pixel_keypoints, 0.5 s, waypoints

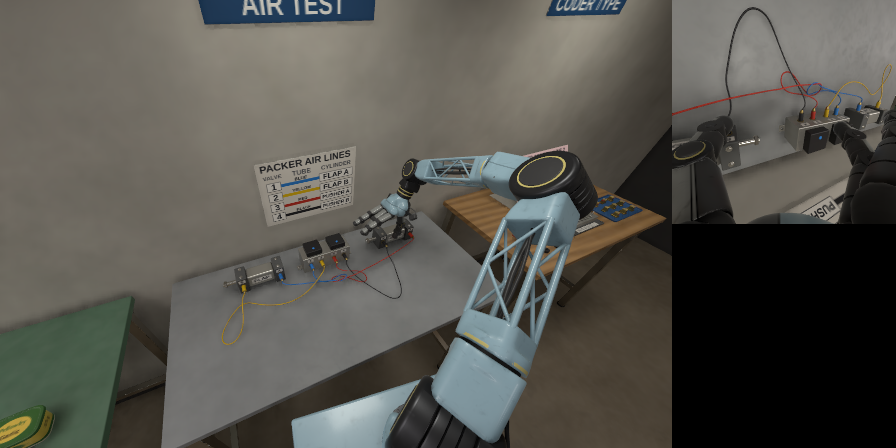R 189 36 1062, -39 82 43, -83 -10 -55, 140, tips 0 -82 176, 30 124 157, 0 81 178, -30 124 157. Base. Camera 915, 0 -76 -65

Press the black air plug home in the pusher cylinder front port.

done
